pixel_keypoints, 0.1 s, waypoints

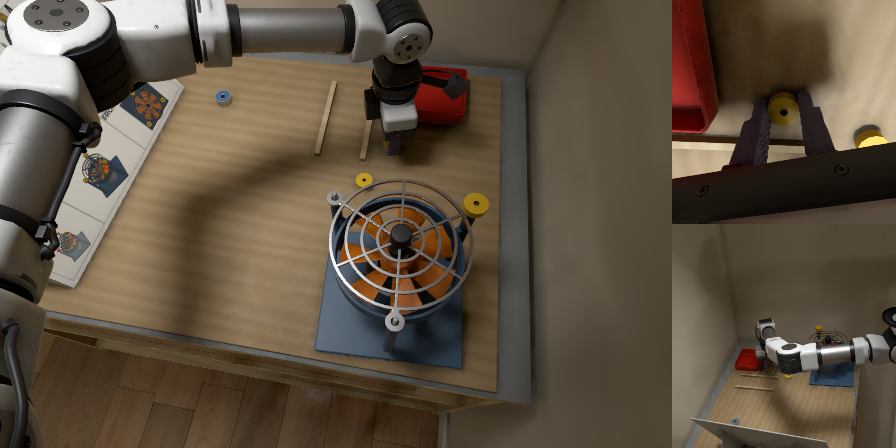R 95 -144 715, 7 44 89, 10 89 -45, 26. Base. Camera 605, -6 -44 -90

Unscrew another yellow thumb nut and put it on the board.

R558300503551354508557398497 B501499500
